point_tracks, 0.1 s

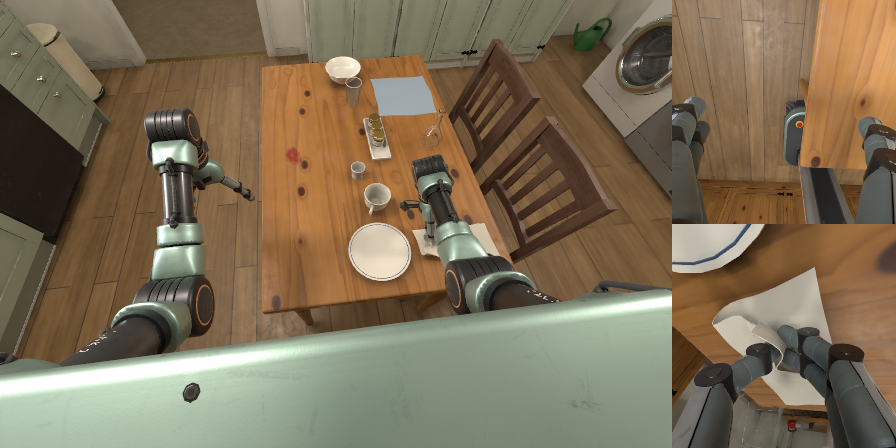R 293 27 854, 27 68 69, 20 -74 65, 0, tips 0 -8 146, 12 2 147, -12 4 148. L -296 -62 719, 0 47 88, 99 -11 6, 126, tips 0 75 145, 12 -74 147, -12 -74 147. Camera 1555, 0 -47 -88
0: (429.4, 203.5, 0.772)
1: (431.2, 234.5, 0.848)
2: (431.1, 229.5, 0.861)
3: (0.000, -0.008, 0.146)
4: (0.012, 0.002, 0.147)
5: (-0.012, 0.004, 0.148)
10: (199.6, 168.5, 0.613)
11: (248.3, 195.8, 0.723)
12: (190.3, 201.6, 0.715)
13: (0.000, 0.075, 0.145)
14: (0.012, -0.074, 0.147)
15: (-0.012, -0.074, 0.147)

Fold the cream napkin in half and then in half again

0: (430.9, 201.9, 0.774)
1: (430.7, 234.2, 0.847)
2: (431.5, 229.4, 0.860)
3: (0.000, 0.003, 0.141)
4: (0.012, -0.005, 0.143)
5: (-0.012, -0.007, 0.143)
10: (199.5, 168.7, 0.613)
11: (248.2, 195.9, 0.723)
12: (190.2, 201.7, 0.715)
